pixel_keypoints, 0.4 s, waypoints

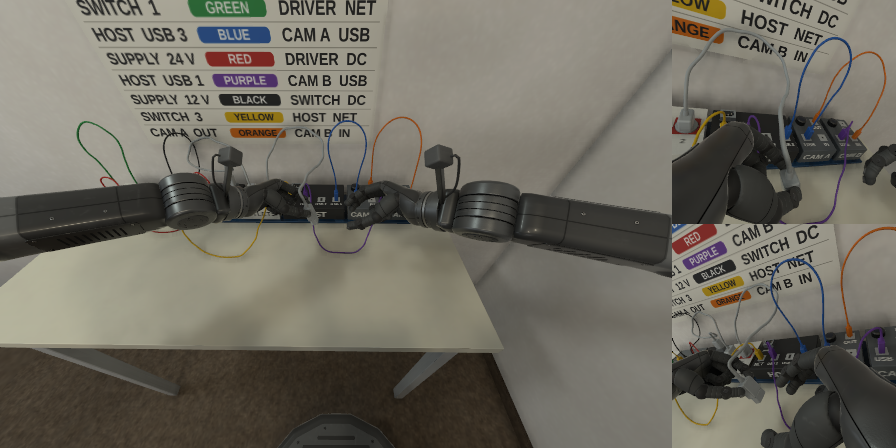R 34 -20 449, -83 39 39, 4 -67 74, 47, tips 15 16 124, 24 78 125, 7 78 125, -10 41 65, -22 39 59. L -69 -32 503, 81 42 41, 2 67 -74, 7, tips 18 -35 124, 17 -68 125, 7 -45 63, -10 -43 56, -22 -42 51. Base. Head 0 35. Camera 467, 0 -71 -70

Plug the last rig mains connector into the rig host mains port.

R577440521522497530521468517t500500500i500500500m500501500r500500500l500500499 L414429467466467519464460508t502471486i503528489m500500500r500500500l500500500 B500500500
